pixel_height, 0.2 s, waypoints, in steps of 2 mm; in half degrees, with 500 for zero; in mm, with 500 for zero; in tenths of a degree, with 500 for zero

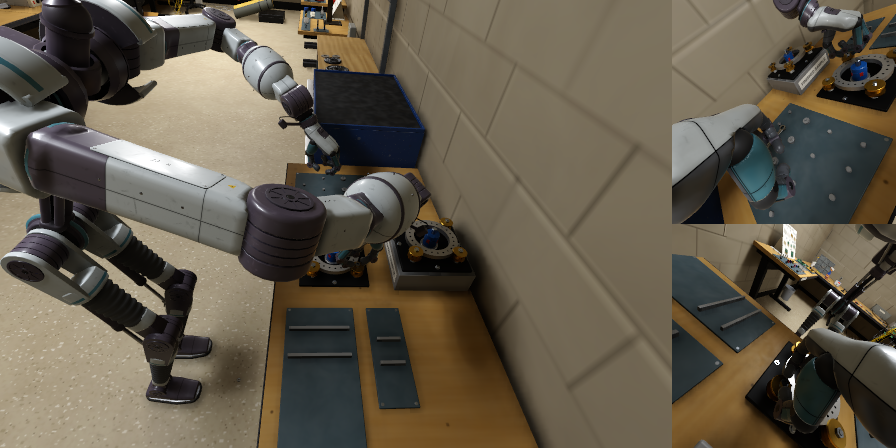R 118 702 621, -1 100 -1, -97 -1 -24, 6, tips 24 39 133, 26 77 136, 9 54 93. L 7 650 1002, 0 100 0, -93 0 38, 9, tips 24 -37 133, 27 -79 135, 8 -54 93. Base. Camera 1554, 6 66 75, 100 -8 0

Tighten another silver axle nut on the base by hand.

R356264426500500500494t501503500i501494499m500501500 L322171452500500500499t500501500i500499500m500500500 B501499500
